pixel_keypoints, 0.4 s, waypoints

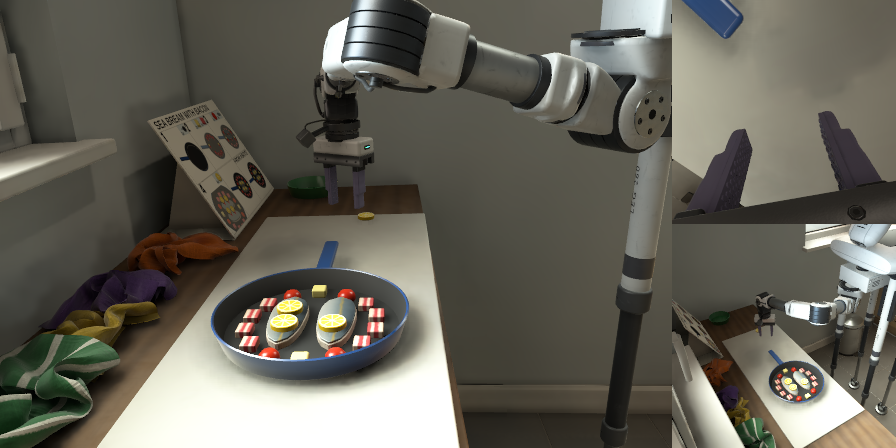R 19 -47 1055, 6 95 31, -78 -15 61, 53. Base. Camera 391, -6 -95 -31

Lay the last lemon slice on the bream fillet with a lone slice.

R519364600534451594511443599 B500500500
